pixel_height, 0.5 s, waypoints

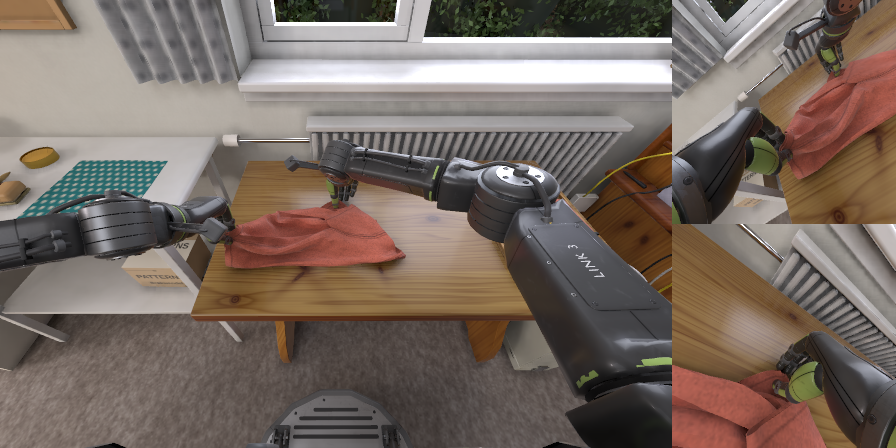R 2 498 527, 0 100 -3, 12 3 99, 15, tips 14 30 125, 21 60 125, 4 61 125, -13 59 122, -28 63 109. L -216 414 328, 9 99 13, -10 14 -98, 0, tips 15 -40 123, 22 -51 126, 3 -46 124, -12 -47 122, -28 -49 110. Base. Head 0 49. Camera 513, 0 75 66, 100 0 0

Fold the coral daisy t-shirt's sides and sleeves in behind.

R335200014500500500485t501511499i500488499m500490500r500489499l500490500 L229236099500500500500t507463478i496527486m503509495r500500500l500500500 B500500500 E500499
